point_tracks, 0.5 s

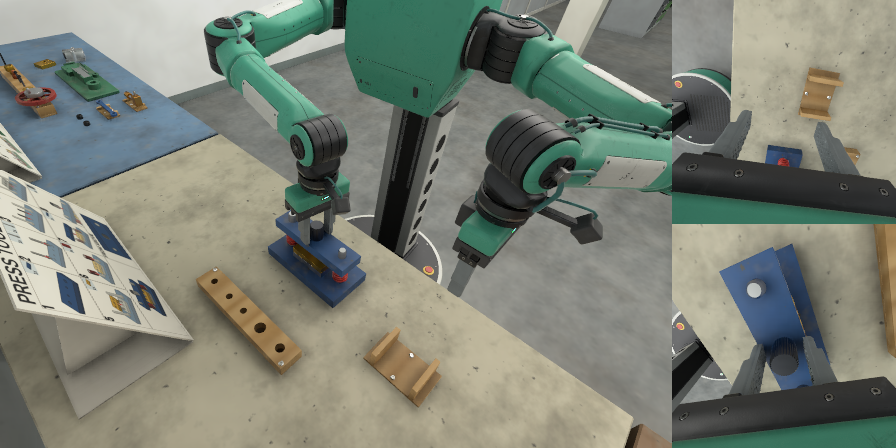R -38 16 728, -5 71 70, -81 37 -44, 43. L 200 70 545, -6 72 70, -69 48 -55, 72. Camera 631, 6 -71 -70
0: (317.0, 183.2, 0.645)
1: (329.1, 225.1, 0.742)
2: (302.3, 237.3, 0.714)
10: (499.6, 210.4, 0.462)
11: (453.9, 288.0, 0.520)
12: (484.2, 254.1, 0.570)

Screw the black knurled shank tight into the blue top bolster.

0: (317.3, 176.6, 0.635)
1: (329.4, 219.9, 0.733)
2: (302.3, 232.1, 0.705)
10: (499.4, 210.1, 0.462)
11: (453.8, 287.8, 0.520)
12: (484.1, 254.0, 0.570)
